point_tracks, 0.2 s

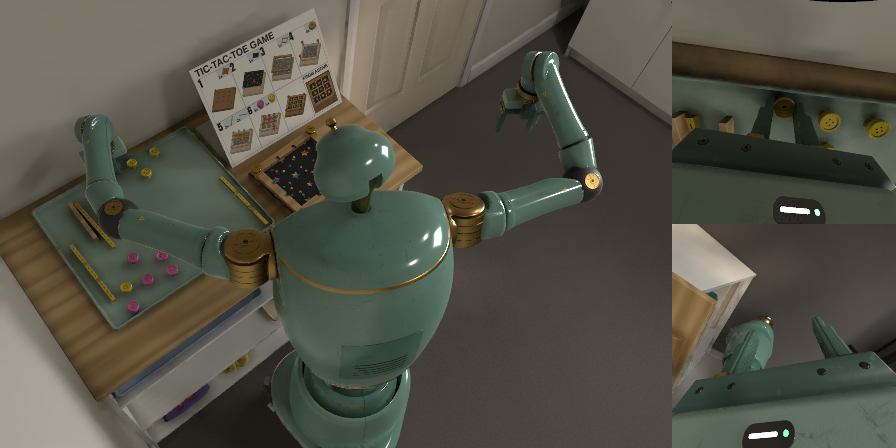R 474 -260 1584, -5 52 85, 100 -2 8, 75. L -628 -143 1657, -14 43 89, 81 -46 35, 27. Base. Camera 1386, 5 -53 -85
0: (527.2, 93.6, 1.482)
1: (495.0, 125.7, 1.581)
2: (529.7, 125.3, 1.588)
10: (101.1, 148.8, 1.550)
11: (118.1, 168.3, 1.666)
12: (102.2, 175.6, 1.649)
base: (0.000, 0.000, 0.000)

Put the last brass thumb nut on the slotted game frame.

0: (527.3, 93.7, 1.482)
1: (495.0, 125.7, 1.581)
2: (529.8, 125.3, 1.588)
10: (100.8, 147.4, 1.545)
11: (117.1, 167.4, 1.659)
12: (102.6, 174.0, 1.644)
